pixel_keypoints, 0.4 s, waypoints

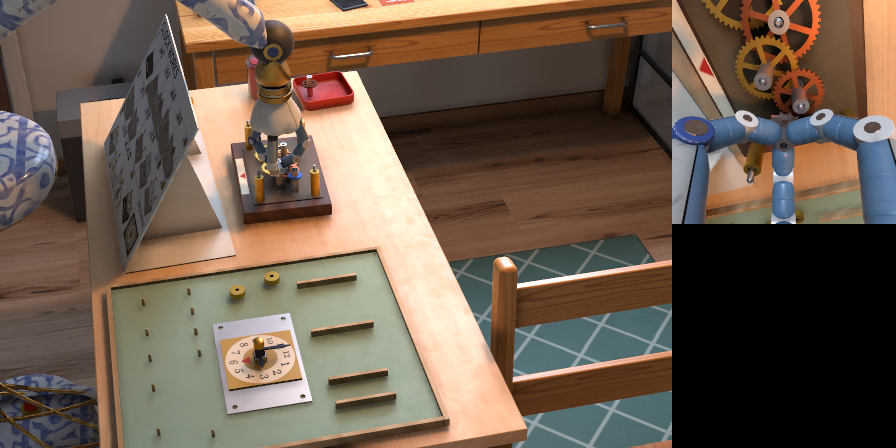R -103 -100 2004, 1 80 60, 80 35 -49, 7, tips 0 -11 132, 10 5 132, -10 5 132. Base. Camera 1183, -2 -80 -59

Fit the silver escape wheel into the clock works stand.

R439337503438420502447425504t500506496i492495495m508495494 B500500500
